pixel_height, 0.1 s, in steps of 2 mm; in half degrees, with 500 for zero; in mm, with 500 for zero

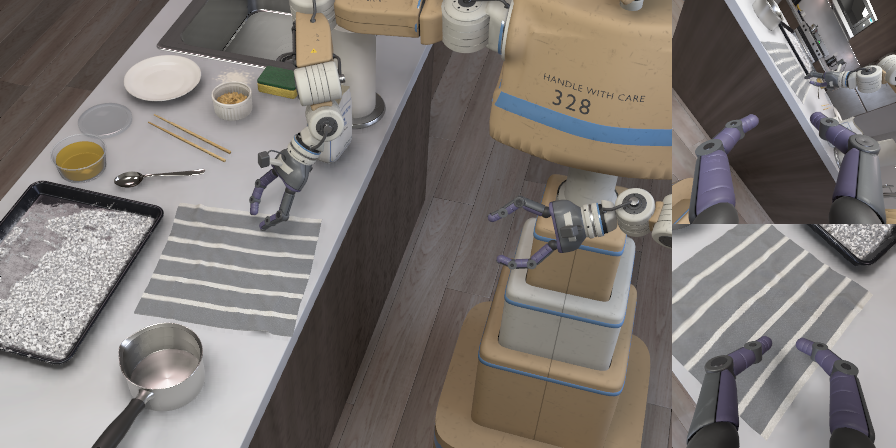R -176 1274 1299, -55 80 -26, -46 -3 89, 27, tips 0 -22 146, 0 22 147. L 264 1216 1174, -95 31 6, -21 -78 59, 61, tips 0 39 146, 0 -38 146. Camera 2239, -2 71 71, 100 2 0

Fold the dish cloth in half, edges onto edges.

R249218482500510503501t500500499i500500501 L499237511500500500501t500500500i500500500
